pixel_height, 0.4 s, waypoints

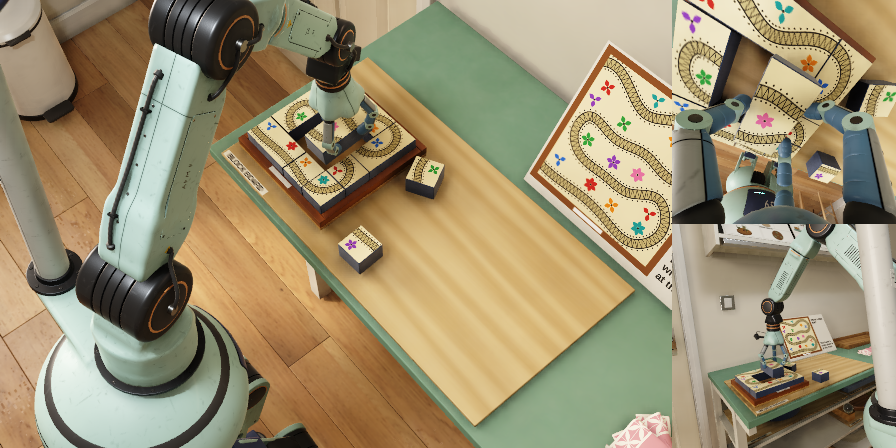R -71 1238 968, 5 100 5, 62 1 -78, 61, tips 0 -49 147, 27 17 145, -29 18 145. Base. Camera 1345, -6 85 53, 100 7 0

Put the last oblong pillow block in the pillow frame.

R342134099500500500484t500517498i499490499m499491499 B500500500
